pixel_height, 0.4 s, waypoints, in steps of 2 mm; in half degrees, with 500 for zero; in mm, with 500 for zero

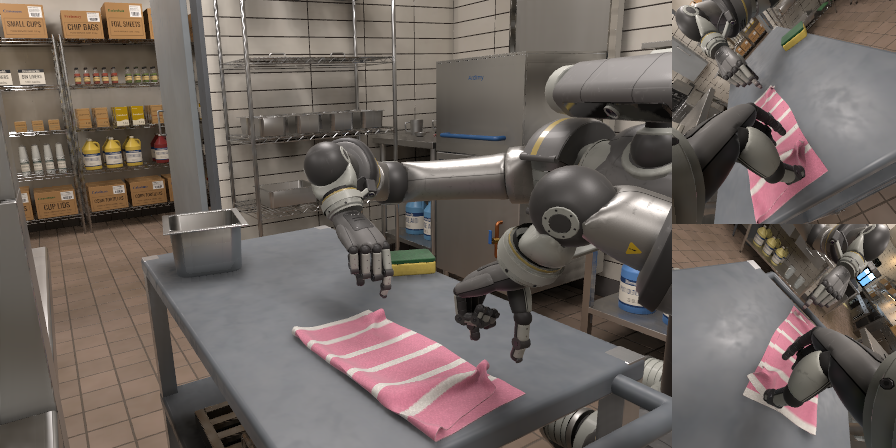R 42 284 752, 0 100 0, 52 0 -86, 31, tips 13 9 104, 13 69 105, 5 37 63, -9 34 55, -18 32 50. L 170 283 552, 0 100 0, 51 0 -86, 32, tips 13 -8 104, 13 -70 105, 5 -36 62, -8 -34 56, -18 -33 50. Camera 1201, -1 24 97, 100 4 0

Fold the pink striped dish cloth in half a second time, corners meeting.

R336308458500498500501t500500500i500500500m500500500r500500500l500500500 L455324458500498500501t500500500i500499500m500500500r500499500l499500499
